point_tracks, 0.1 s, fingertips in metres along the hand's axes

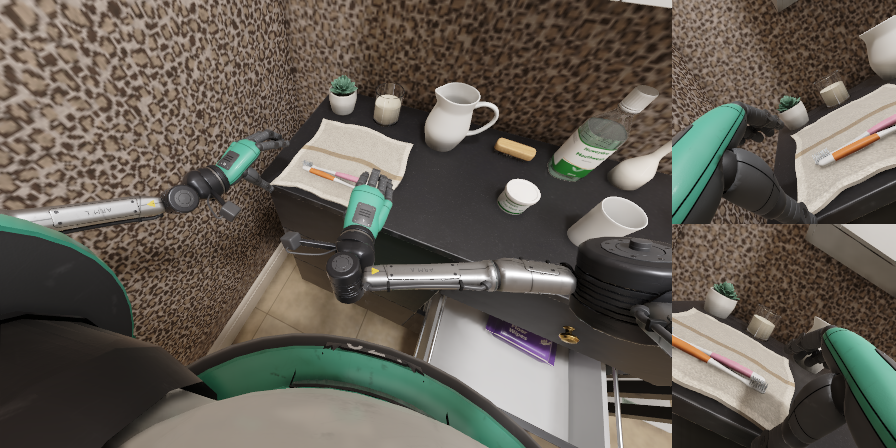R 52 -51 554, 10 -15 98, 31 -94 -17, 96, tips 15 -8 124, 21 103 125, 4 104 125, -13 103 122, -28 103 103. L -141 -136 598, 47 -2 88, -34 92 20, 96, tips 15 8 124, 21 -104 125, 4 -104 125, -13 -104 122, -28 -102 103. Base. Head 14 55. Camera 1352, -1 -52 -85
0: (358.7, 203.6, 0.436)
1: (350.6, 224.6, 0.564)
2: (368.0, 173.8, 0.544)
3 thumb: (0.015, -0.008, 0.124)
4 index: (0.021, 0.103, 0.125)
5 middle: (0.004, 0.104, 0.125)
6 ring: (-0.013, 0.103, 0.122)
7 little: (-0.028, 0.103, 0.103)
10: (233.1, 153.7, 0.492)
11: (267.9, 188.5, 0.610)
12: (282.4, 140.8, 0.587)
13 thumb: (0.015, 0.008, 0.124)
14 index: (0.021, -0.104, 0.125)
15 middle: (0.004, -0.104, 0.125)
16 ring: (-0.013, -0.104, 0.122)
17 little: (-0.028, -0.102, 0.103)
base: (0.000, 0.000, 0.000)
head: (0.243, 0.961)

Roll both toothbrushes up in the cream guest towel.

0: (353.4, 209.7, 0.454)
1: (349.0, 225.0, 0.583)
2: (363.3, 179.2, 0.560)
3 thumb: (0.015, -0.003, 0.124)
4 index: (0.021, 0.099, 0.125)
5 middle: (0.004, 0.101, 0.125)
6 ring: (-0.013, 0.102, 0.122)
7 little: (-0.027, 0.103, 0.103)
10: (242.1, 164.7, 0.504)
11: (275.7, 193.3, 0.622)
12: (288.7, 150.0, 0.596)
13 thumb: (0.015, 0.006, 0.124)
14 index: (0.021, -0.097, 0.126)
15 middle: (0.004, -0.099, 0.125)
16 ring: (-0.013, -0.100, 0.122)
17 little: (-0.028, -0.101, 0.105)
head: (0.242, 0.959)
